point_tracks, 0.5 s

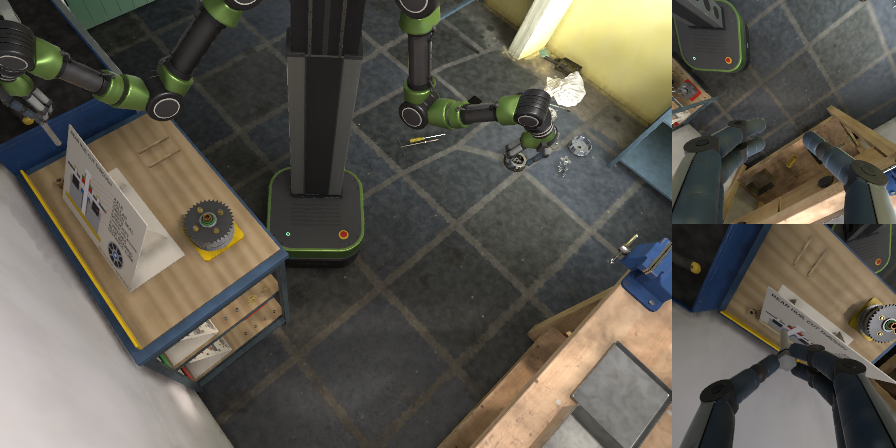R -740 -269 1082, -9 44 89, 99 16 2, 9, tips 0 -13 145, 12 14 146, -12 14 146. L 549 -188 1310, -7 45 89, 100 5 5, 40, tips 0 29 145, 12 -28 147, -12 -28 146. Base. Camera 2176, 7 -44 -89
0: (6.4, 77.6, 0.975)
1: (28.6, 112.7, 1.081)
2: (40.6, 114.7, 1.082)
3: (0.000, -0.013, 0.145)
4: (0.012, 0.014, 0.146)
5: (-0.012, 0.014, 0.146)
10: (538.8, 134.9, 1.203)
11: (529.0, 160.7, 1.311)
12: (509.4, 159.5, 1.308)
13: (0.000, 0.029, 0.145)
14: (0.012, -0.028, 0.147)
15: (-0.012, -0.028, 0.146)
base: (0.000, 0.000, 0.000)

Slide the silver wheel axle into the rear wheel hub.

0: (77.8, 90.4, 0.954)
1: (84.9, 126.3, 1.052)
2: (94.0, 127.6, 1.057)
3: (0.000, -0.002, 0.140)
4: (0.012, 0.004, 0.142)
5: (-0.012, 0.004, 0.142)
10: (538.9, 135.0, 1.203)
11: (529.2, 160.7, 1.312)
12: (509.5, 159.5, 1.308)
